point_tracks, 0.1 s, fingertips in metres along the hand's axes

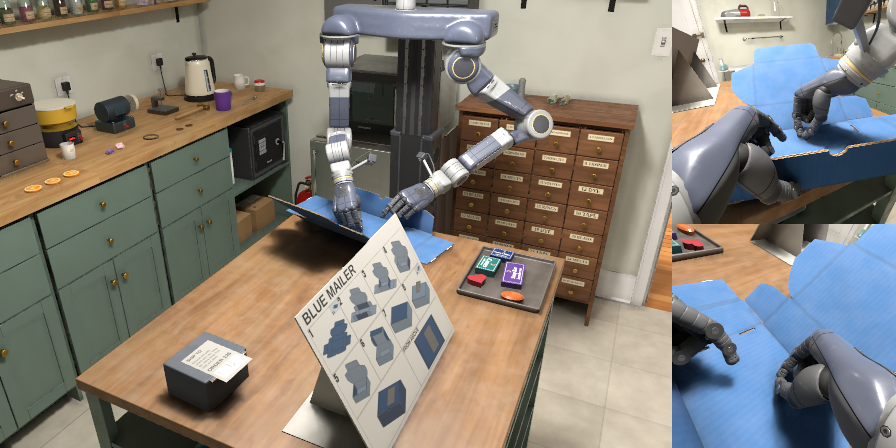R 73 9 1739, 35 86 37, -18 45 -88, 0, tips 14 42 122, 16 55 124, 7 44 74, -10 40 66, -21 39 59. L 160 -29 1752, -65 64 40, 50 -4 87, 41, tips 9 -5 124, 16 -79 126, 6 -44 74, -10 -40 66, -21 -39 59. Base. Camera 1685, -2 -89 -45
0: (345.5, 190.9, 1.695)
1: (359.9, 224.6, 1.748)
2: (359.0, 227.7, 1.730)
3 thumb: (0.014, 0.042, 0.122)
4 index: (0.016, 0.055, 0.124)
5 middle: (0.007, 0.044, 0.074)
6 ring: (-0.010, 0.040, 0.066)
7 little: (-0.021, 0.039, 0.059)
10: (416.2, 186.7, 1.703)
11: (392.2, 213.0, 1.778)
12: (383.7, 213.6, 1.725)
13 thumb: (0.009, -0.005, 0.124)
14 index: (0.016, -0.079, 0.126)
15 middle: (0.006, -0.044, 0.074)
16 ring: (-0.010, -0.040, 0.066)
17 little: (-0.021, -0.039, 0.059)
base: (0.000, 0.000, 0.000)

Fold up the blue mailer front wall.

0: (347.3, 196.5, 1.709)
1: (362.3, 226.6, 1.779)
2: (360.2, 234.8, 1.735)
3 thumb: (0.016, 0.004, 0.127)
4 index: (0.015, 0.058, 0.125)
5 middle: (0.006, 0.044, 0.073)
6 ring: (-0.010, 0.040, 0.065)
10: (418.3, 184.3, 1.713)
11: (389.8, 210.0, 1.765)
12: (387.0, 209.4, 1.748)
13 thumb: (0.019, -0.046, 0.116)
16 ring: (-0.010, -0.040, 0.065)
17 little: (-0.020, -0.038, 0.060)
